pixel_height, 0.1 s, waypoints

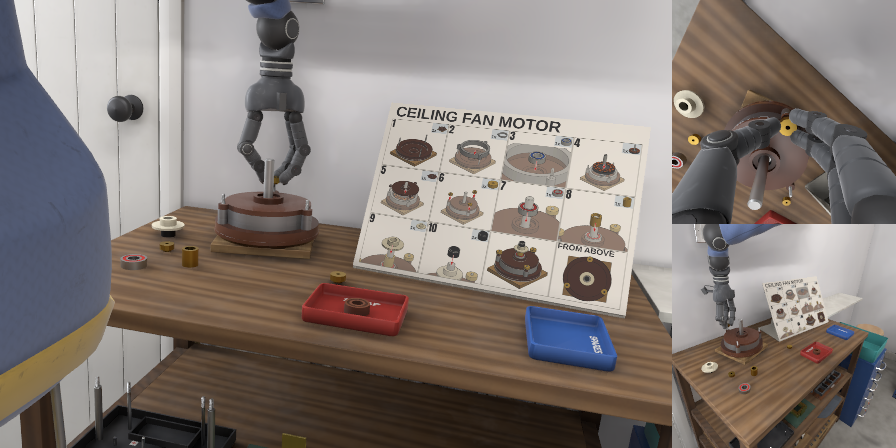R -106 234 1205, 0 100 0, 93 0 37, 11, tips 0 -16 176, 15 16 178, -15 20 178. Base. Camera 350, 2 26 96, 100 -7 0

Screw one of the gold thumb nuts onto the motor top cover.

R271175108500502500489t500511495i500493498m500492497 B500501500
